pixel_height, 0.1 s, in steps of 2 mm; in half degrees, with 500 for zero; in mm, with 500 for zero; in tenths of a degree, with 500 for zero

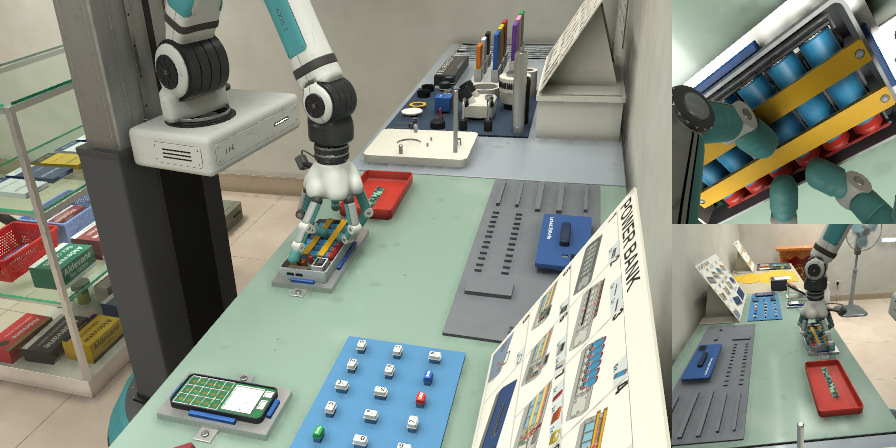R -40 550 1076, -4 100 -1, 95 3 -32, 25, tips 0 -20 133, 110 -36 132, 13 18 134, -11 15 133, -109 -36 132. Base. Camera 1343, -3 44 90, 100 7 0

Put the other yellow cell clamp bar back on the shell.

R334234399500500500502t500498501i502499497m499499499r500500500l498499497 B500500500
